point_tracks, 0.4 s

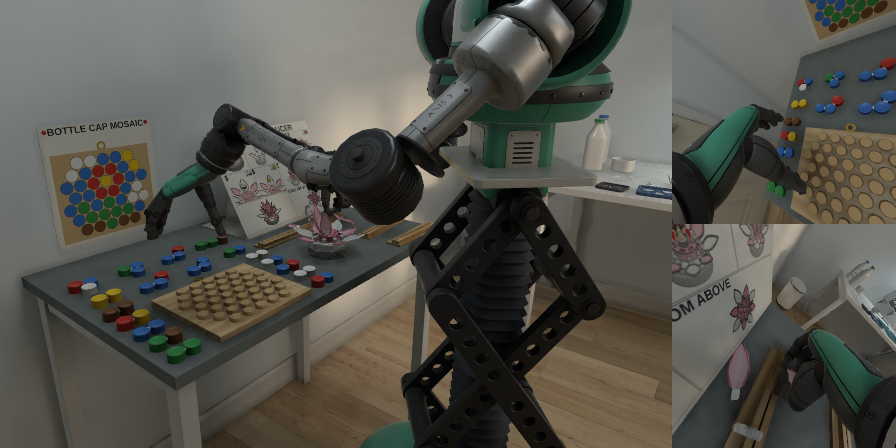R -5 -24 1499, 2 93 36, 59 -30 75, 0, tips 17 35 106, 19 55 108, 7 44 64, -10 42 58, -22 41 52. L -272 11 921, 0 95 32, 100 0 0, 96, tips 15 12 123, 21 -106 124, 4 -106 125, -13 -107 122, -28 -104 102. Base. Camera 476, 1 -95 -32
0: (332.5, 176.5, 1.455)
1: (331.5, 216.1, 1.491)
2: (335.4, 214.2, 1.506)
3: (0.017, 0.035, 0.106)
4: (0.019, 0.055, 0.108)
5: (0.007, 0.044, 0.064)
6: (-0.010, 0.042, 0.058)
7: (-0.022, 0.041, 0.052)
10: (181.5, 165.1, 0.882)
11: (219.2, 229.2, 0.921)
12: (156.4, 229.0, 0.921)
13: (0.015, 0.012, 0.123)
14: (0.021, -0.106, 0.124)
15: (0.004, -0.106, 0.125)
16: (-0.013, -0.107, 0.122)
17: (-0.028, -0.104, 0.102)
base: (0.000, 0.000, 0.000)

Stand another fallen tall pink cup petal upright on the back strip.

0: (332.6, 176.5, 1.455)
1: (330.6, 216.6, 1.488)
2: (336.5, 213.7, 1.510)
3: (0.017, 0.029, 0.106)
4: (0.018, 0.063, 0.108)
5: (0.007, 0.044, 0.070)
6: (-0.010, 0.042, 0.060)
7: (-0.022, 0.040, 0.056)
10: (181.7, 165.1, 0.882)
11: (219.3, 229.2, 0.921)
12: (156.4, 229.0, 0.921)
